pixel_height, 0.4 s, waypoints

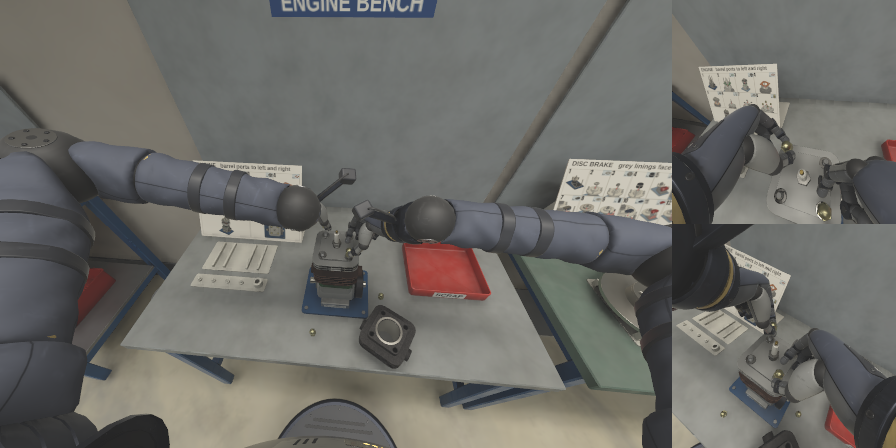R 34 414 333, -41 91 -7, -16 0 99, 14, tips 15 26 124, 15 67 125, 7 43 74, -10 40 66, -22 39 59. L -28 409 403, 36 91 20, 47 0 -88, 5, tips 16 -32 124, 16 -59 125, 6 -45 63, -10 -42 56, -22 -41 51. Base. Head 5 46. Camera 704, 0 72 70, 100 0 0

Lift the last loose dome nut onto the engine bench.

R348246284500551500501t500500500i500500500m500500499r500500499l501500500 L324222295500500500495t501487496i502512495m500500500r501501500l500499500 B500500499
